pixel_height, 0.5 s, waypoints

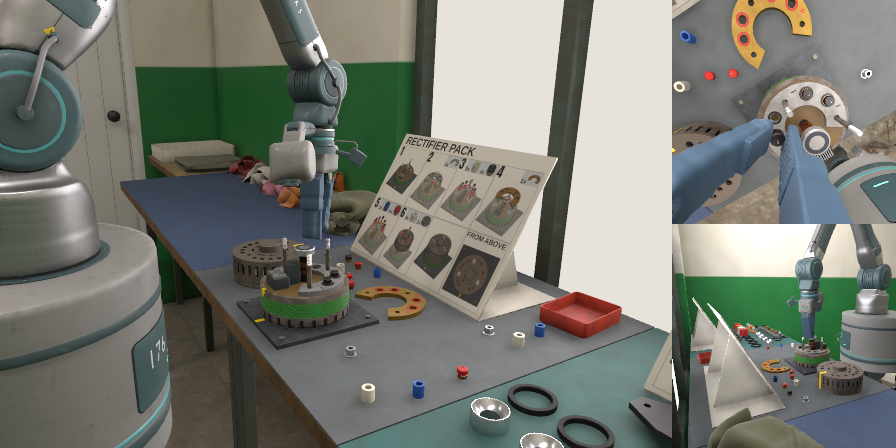R -39 262 880, -3 99 -10, -31 -11 -94, 14. Camera 399, 0 27 96, 100 0 0

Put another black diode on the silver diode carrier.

R312246109501500501496
